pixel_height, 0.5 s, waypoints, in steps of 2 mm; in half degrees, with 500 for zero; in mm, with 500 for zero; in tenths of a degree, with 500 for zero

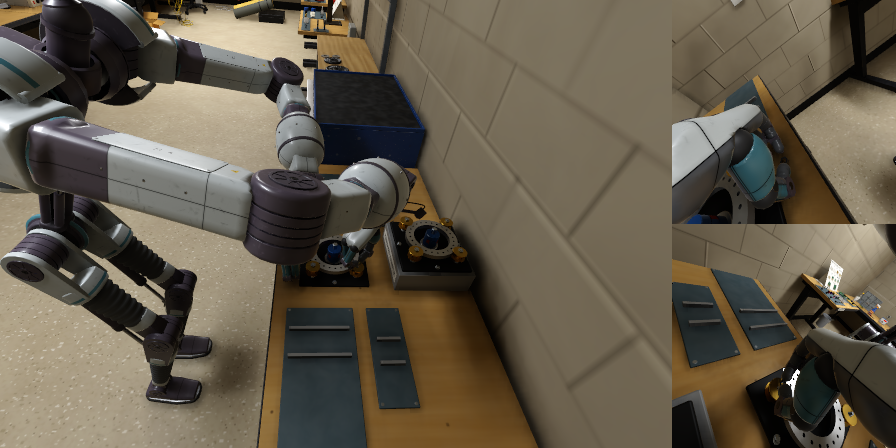R 116 692 618, 0 100 -1, -79 -1 -62, 0, tips 24 43 134, 28 70 136, 9 56 79. L -66 753 625, -1 100 0, 5 0 100, 9, tips 24 -37 133, 26 -79 135, 8 -54 93. Base. Camera 1554, 6 66 75, 100 -8 0

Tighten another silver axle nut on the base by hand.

R356262431500500500501t502509496i502491495m500500500 L291270401500500500492t500495500i501508500m500500500
